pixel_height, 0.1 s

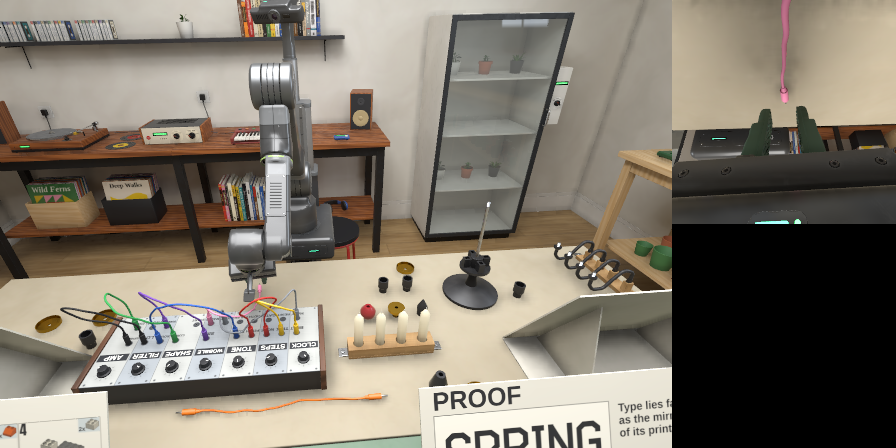R -226 597 756, -11 84 54, -98 0 -19, 26. Base. Camera 668, -1 49 87, 100 2 0

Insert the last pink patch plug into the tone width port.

R257282044510499502500 B500500500
